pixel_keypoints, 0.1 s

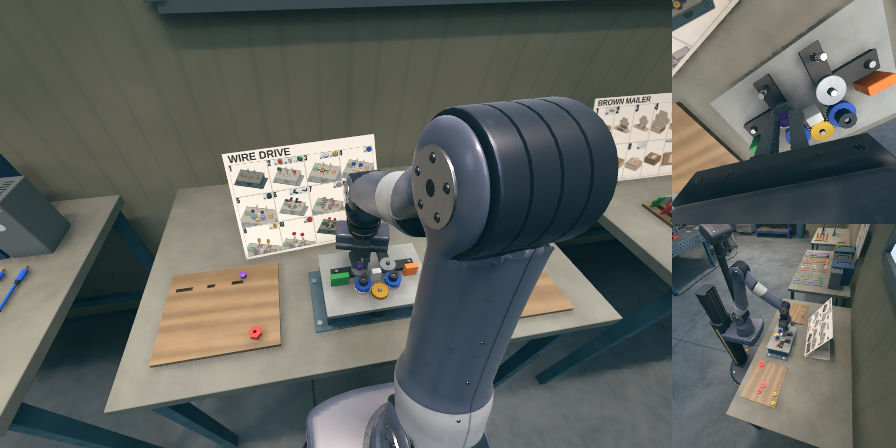R 57 93 690, 0 69 72, 100 7 -7, 16. Base. Head -10 46. Camera 677, 0 -70 -72

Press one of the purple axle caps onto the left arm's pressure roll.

R526506499518556499527556500 B500500500
